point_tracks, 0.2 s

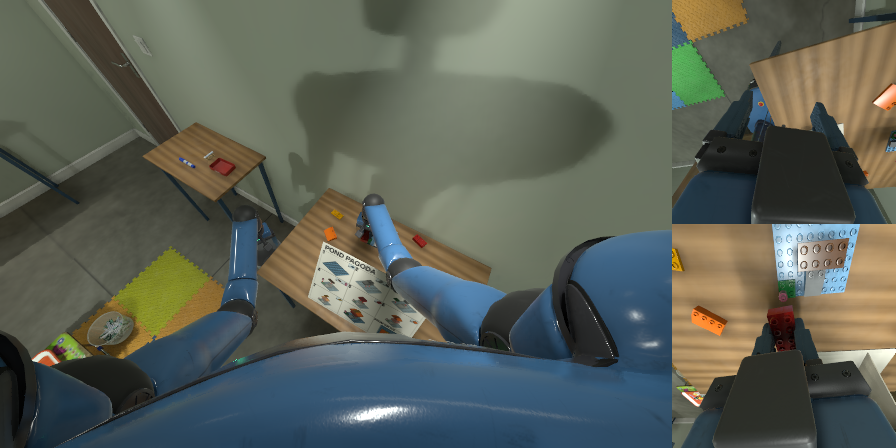R 136 45 1008, 0 53 85, 93 32 -20, 30. L -289 94 915, 0 53 85, 85 -45 28, 84. Base. Camera 1752, 0 -53 -85
0: (368.8, 218.4, 0.906)
1: (360.2, 231.2, 1.013)
2: (370.9, 234.9, 1.003)
10: (254.4, 231.3, 0.814)
11: (275.3, 240.1, 0.930)
12: (251.2, 252.5, 0.901)
base: (0.000, 0.000, 0.000)

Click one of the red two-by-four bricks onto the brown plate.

0: (375.7, 213.0, 0.909)
1: (367.8, 226.7, 1.015)
2: (375.7, 229.7, 1.007)
10: (254.5, 231.3, 0.814)
11: (275.4, 240.1, 0.930)
12: (251.2, 252.5, 0.901)
